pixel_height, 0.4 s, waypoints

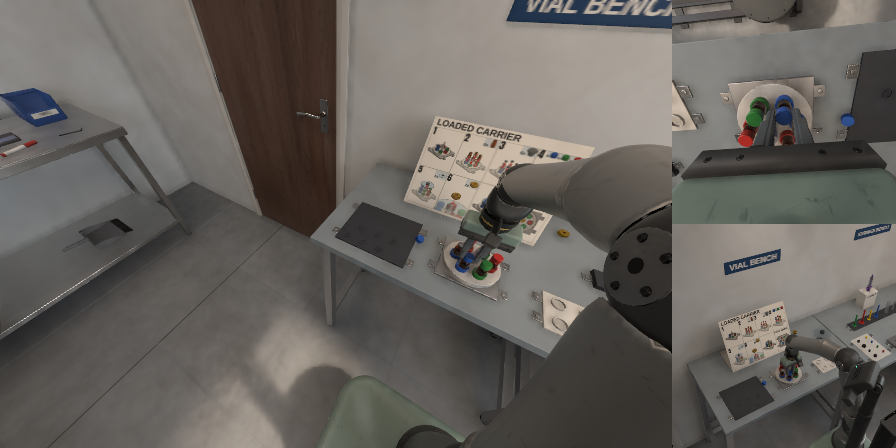R 347 473 341, 0 100 0, -86 0 52, 23. Base. Camera 557, 0 72 69, 100 0 0

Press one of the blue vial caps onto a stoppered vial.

R468256076500500500491 B500500500
